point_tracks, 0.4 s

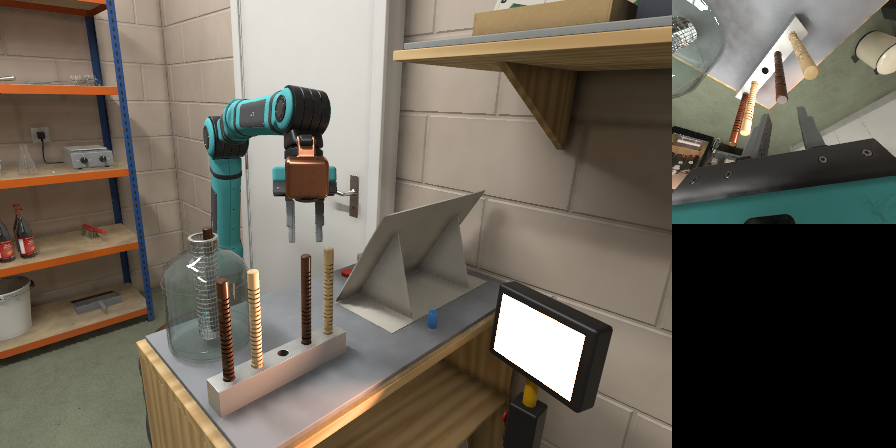R -54 21 738, 2 100 -5, 99 -2 12, 37. Camera 517, 1 -96 -29
0: (303.1, 167.8, 0.744)
1: (288.5, 235.1, 0.735)
2: (320.4, 234.4, 0.742)

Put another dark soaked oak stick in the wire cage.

0: (303.5, 168.9, 0.743)
1: (289.0, 236.3, 0.734)
2: (320.9, 235.5, 0.741)
